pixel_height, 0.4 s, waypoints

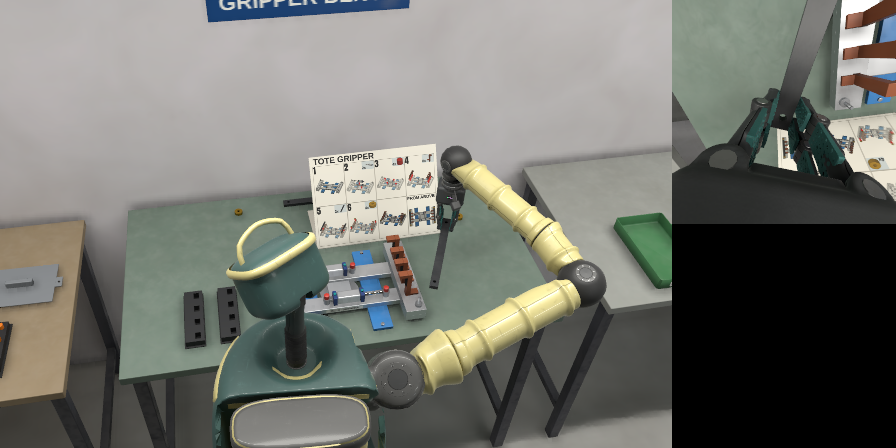R 357 1386 1504, 1 100 1, -97 1 25, 24. Base. Camera 1568, 1 68 73, 100 -2 0

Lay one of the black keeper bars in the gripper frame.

R420224137500451500491 B500500500
